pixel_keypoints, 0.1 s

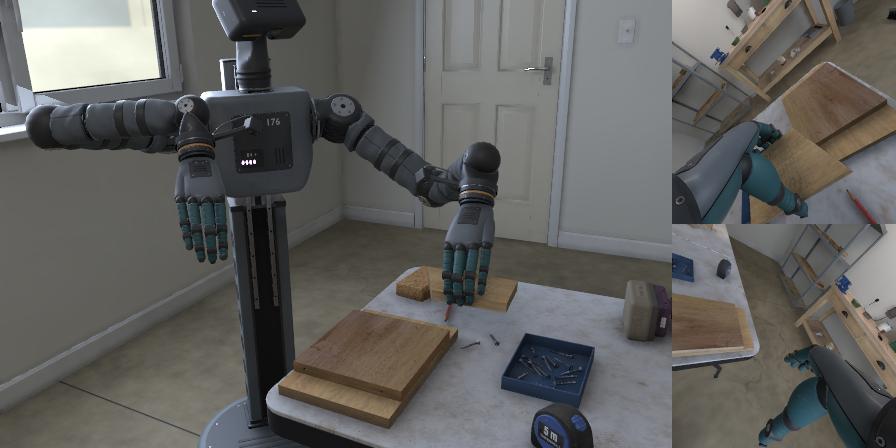R -195 28 972, 4 95 31, 26 29 -92, 96, tips 15 -12 123, 21 106 124, 4 106 125, -13 107 122, -28 104 102. L 213 104 1009, 9 96 27, 44 -28 85, 91, tips 15 8 124, 21 -98 125, 4 -98 125, -12 -99 121, -28 -92 108. Camera 520, -4 -95 -31

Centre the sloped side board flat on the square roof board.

R373417500378508500383542500t500500500 L595494481607581475589614488t499469503i500517501m500512500r500504500l500500500
